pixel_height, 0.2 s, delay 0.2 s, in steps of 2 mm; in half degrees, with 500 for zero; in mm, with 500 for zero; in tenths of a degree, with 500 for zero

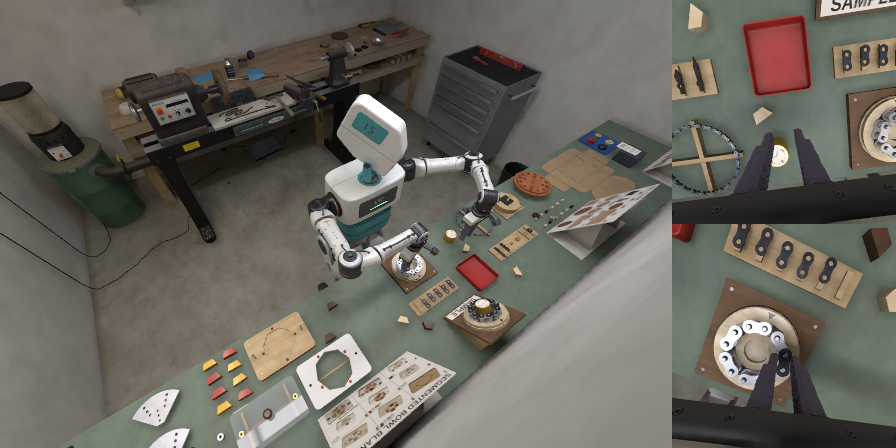R 306 1146 645, 0 100 -1, -66 -1 -75, 20. L 589 1088 773, -1 100 0, -84 0 -55, 32. Base. Camera 2095, -1 79 61, 100 1 0

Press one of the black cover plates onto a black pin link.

R404266467501500500480 L464235503500500500500 B500500500
